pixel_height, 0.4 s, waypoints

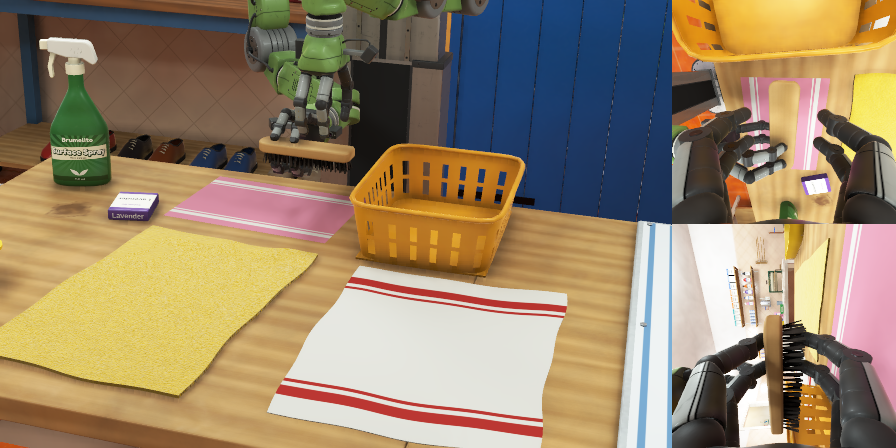R -72 576 1739, -37 5 -93, 2 100 5, 33, tips 18 -24 146, 18 26 146, -18 25 146, -18 -25 146. L -6 509 1702, 2 100 5, -37 5 -93, 74, tips 18 45 147, 18 -45 147, -18 -44 147, -18 45 147. Camera 685, 1 38 93, 100 -3 0

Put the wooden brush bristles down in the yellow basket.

R285150109500500500485t500525489i500461481m500463483r500537483 L324140140500500500469t500482500i500516500m500516500r500483500
